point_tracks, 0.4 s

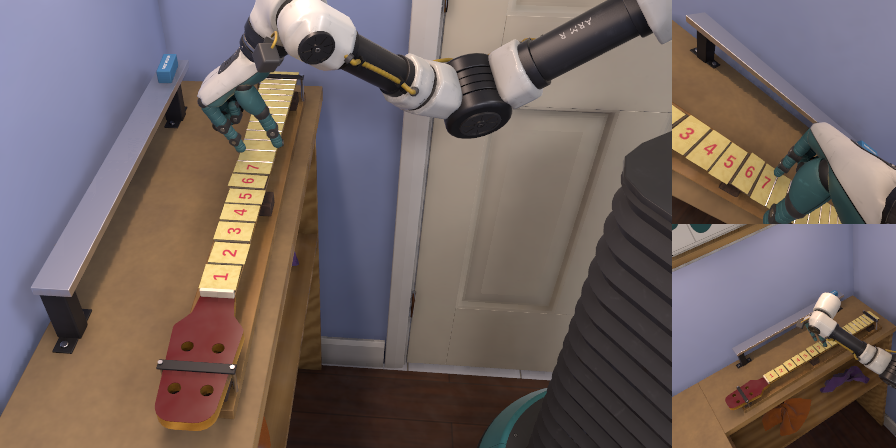R -135 -112 932, 12 75 65, -99 4 14, 35, tips 9 -5 124, 18 45 124, 6 45 63, -10 43 56, -21 42 51. Base. Camera 617, 0 -75 -66
0: (217.9, 65.0, 0.854)
1: (257.6, 141.7, 0.928)
2: (219.2, 144.0, 0.936)
3: (0.009, -0.005, 0.124)
4: (0.018, 0.045, 0.124)
5: (0.006, 0.045, 0.063)
6: (-0.010, 0.043, 0.056)
7: (-0.021, 0.042, 0.051)
base: (0.000, 0.000, 0.000)

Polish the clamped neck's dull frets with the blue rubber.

0: (218.0, 64.9, 0.855)
1: (267.4, 141.0, 0.927)
2: (209.8, 144.5, 0.939)
3: (0.013, -0.010, 0.124)
4: (0.020, 0.091, 0.128)
5: (0.005, 0.064, 0.113)
6: (-0.010, 0.041, 0.059)
7: (-0.021, 0.041, 0.052)
